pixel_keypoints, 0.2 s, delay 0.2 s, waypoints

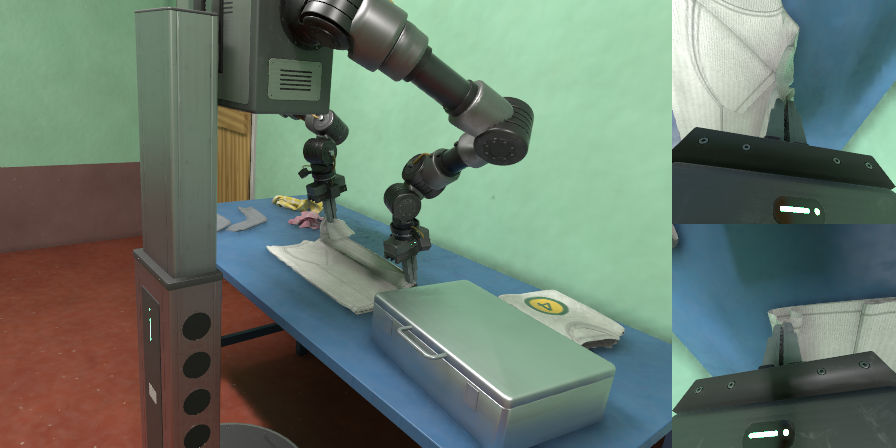R 187 131 1267, 17 88 45, -79 39 -47, 2. L -13 -19 1521, 15 89 44, 79 -37 48, 3. Base. Camera 541, 8 -95 -29

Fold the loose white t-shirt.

R560523491571580493566585496 L472445483484498484480501488 B500500501
